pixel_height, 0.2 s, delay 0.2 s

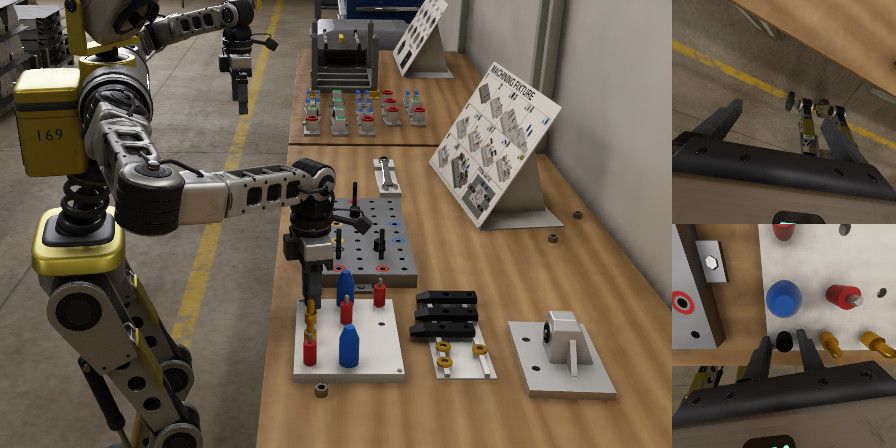R -31 654 1163, 0 100 0, 24 0 -97, 36. L -222 508 1837, 0 100 0, 24 0 -97, 110. Base. Camera 690, 1 41 91, 100 -2 0

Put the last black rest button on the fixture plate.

R311293038500500500464
